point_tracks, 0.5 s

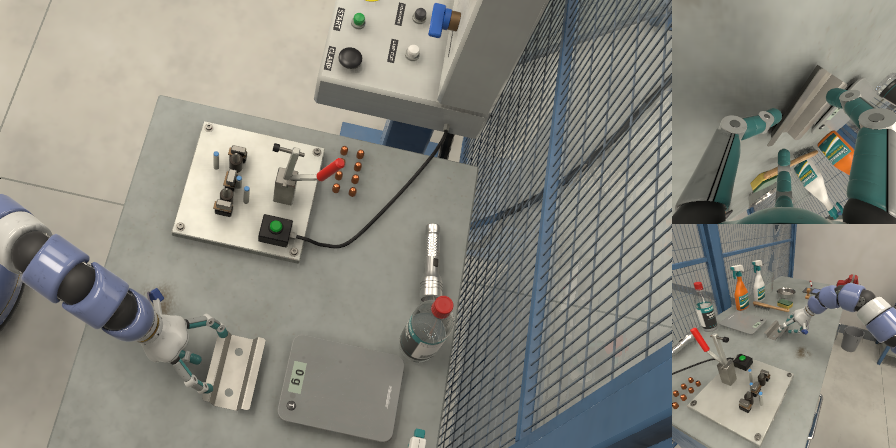R -250 250 1758, 48 45 75, 85 -4 -52, 72, tips 0 -12 147, 52 30 147, -52 30 147. Camera 1769, 11 -39 -91
0: (159.6, 334.3, 1.668)
1: (180.5, 357.3, 1.782)
2: (219.4, 358.8, 1.734)
3: (0.000, -0.012, 0.147)
4: (0.052, 0.030, 0.147)
5: (-0.052, 0.030, 0.147)

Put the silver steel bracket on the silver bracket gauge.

0: (173.6, 340.3, 1.685)
1: (193.6, 362.7, 1.799)
2: (232.6, 364.3, 1.750)
